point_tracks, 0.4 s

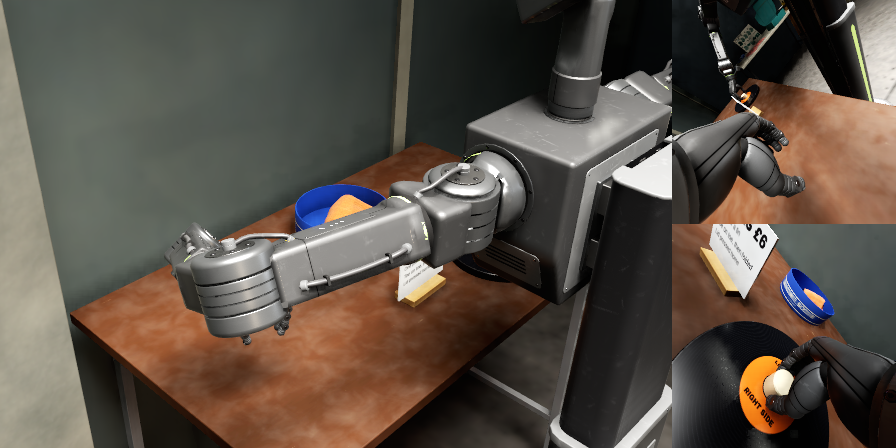R 357 36 1716, -1 85 52, -95 -18 27, 28, tips 13 17 104, 18 58 106, 3 58 105, -10 52 102, -23 53 92. L -116 176 1270, -1 85 52, -88 24 -41, 44, tips 13 -11 105, 17 -67 105, 3 -68 105, -11 -68 102, -24 -70 92. Base. Camera 952, 1 -85 -52
0: (505.7, 191.5, 1.654)
1: (509.8, 241.6, 1.710)
2: (487.9, 237.6, 1.723)
3: (0.013, 0.017, 0.104)
4: (0.018, 0.058, 0.106)
5: (0.003, 0.058, 0.105)
6: (-0.010, 0.052, 0.102)
7: (-0.023, 0.053, 0.092)
10: (260.4, 270.8, 1.208)
11: (244.4, 338.0, 1.257)
12: (281.1, 326.2, 1.284)
13: (0.013, -0.011, 0.105)
14: (0.017, -0.067, 0.105)
15: (0.003, -0.068, 0.105)
16: (-0.011, -0.068, 0.102)
17: (-0.024, -0.070, 0.092)
base: (0.000, 0.000, 0.000)

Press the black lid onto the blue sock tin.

0: (501.8, 172.4, 1.644)
1: (502.7, 222.8, 1.702)
2: (487.5, 220.1, 1.711)
3: (0.014, 0.033, 0.100)
4: (0.017, 0.047, 0.103)
5: (0.003, 0.053, 0.103)
6: (-0.011, 0.052, 0.102)
7: (-0.023, 0.054, 0.092)
10: (260.3, 270.9, 1.208)
11: (244.4, 338.1, 1.257)
12: (281.1, 326.3, 1.283)
14: (0.018, -0.068, 0.105)
16: (-0.010, -0.067, 0.102)
